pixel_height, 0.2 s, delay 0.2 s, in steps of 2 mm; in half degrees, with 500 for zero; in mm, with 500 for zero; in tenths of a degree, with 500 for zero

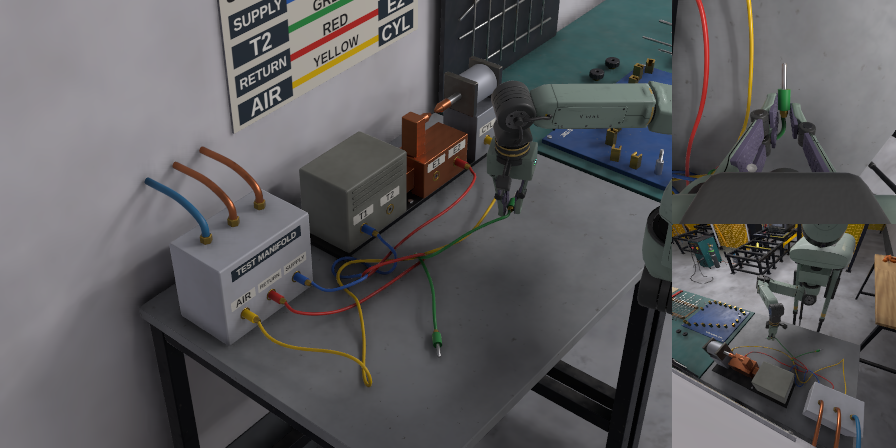R 294 1159 1596, 7 98 18, 94 -1 -34, 15. Base. Camera 2048, -2 60 80, 100 4 0

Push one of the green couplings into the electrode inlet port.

R506187443501440500486 B500500500
